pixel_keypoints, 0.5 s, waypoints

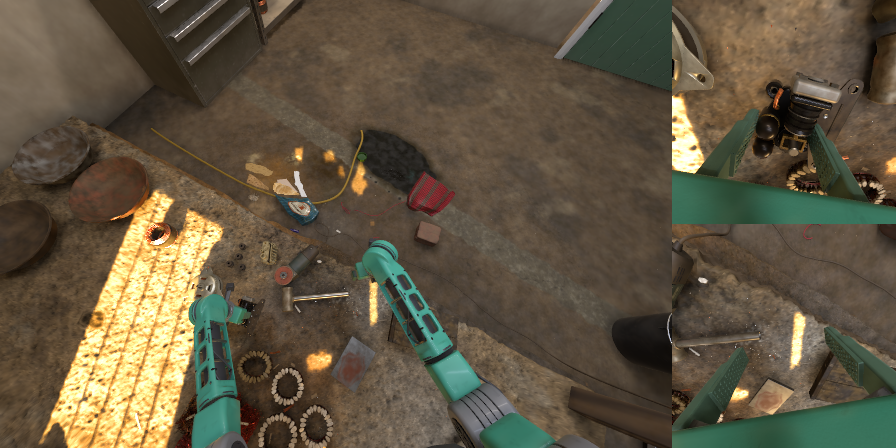R 120 181 873, 0 36 93, 97 -23 9, 104. L -370 339 916, 0 36 93, 95 28 -11, 64. Camera 1067, 0 -36 -93

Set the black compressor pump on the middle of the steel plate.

R536563500515578500547566500 L389629472408634478398627474
